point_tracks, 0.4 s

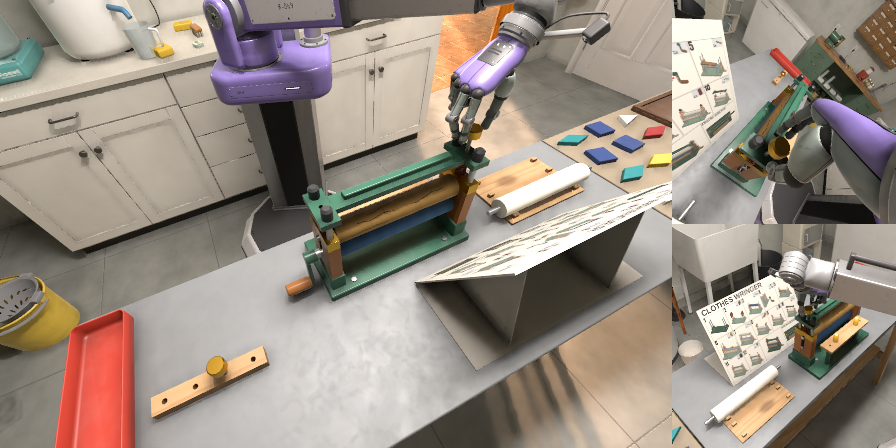R 242 -169 534, 7 65 76, -87 41 -27, 46, tips 15 16 122, 24 78 123, 6 78 123, -8 32 78, -18 32 70. Base. Camera 586, -7 -65 -76
0: (494.5, 54.5, 0.443)
1: (486.1, 121.4, 0.543)
2: (457.8, 133.5, 0.525)
3: (0.015, 0.016, 0.122)
4: (0.024, 0.078, 0.123)
5: (0.006, 0.078, 0.123)
6: (-0.008, 0.032, 0.078)
7: (-0.018, 0.032, 0.070)
base: (0.000, 0.000, 0.000)

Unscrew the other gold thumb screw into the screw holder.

0: (494.6, 55.1, 0.443)
1: (486.6, 121.7, 0.543)
2: (457.3, 133.4, 0.526)
6: (-0.008, 0.031, 0.078)
7: (-0.018, 0.032, 0.071)
